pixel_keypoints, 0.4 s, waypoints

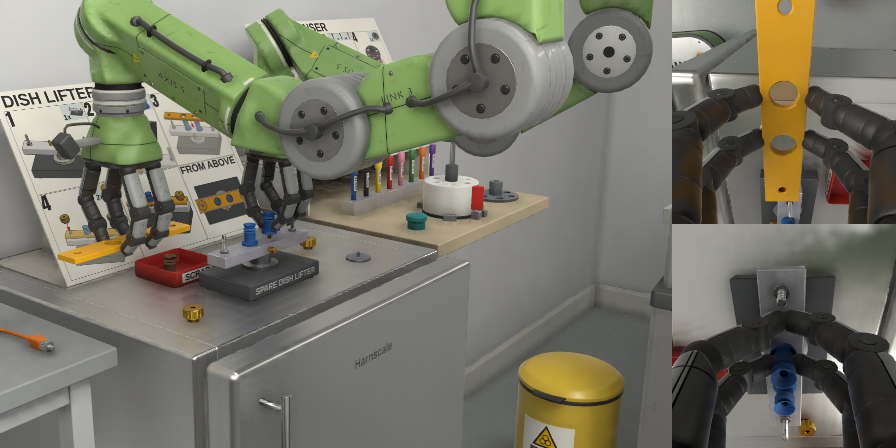R -85 -8 1283, -1 96 27, 80 17 -58, 0, tips 18 -4 145, 18 6 145, -18 12 146, -18 -13 145. L -249 16 1045, -1 96 27, -80 -17 58, 26, tips 18 20 146, 18 -21 146, -18 -21 146, -18 21 146. Base. Camera 422, 1 -96 -27

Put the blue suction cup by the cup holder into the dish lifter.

R440372501435491502448495500t500520488i500472482m500470483r500529484 L286371500284515496301522504t500479490i500531486m500532484r500469485 B500500500
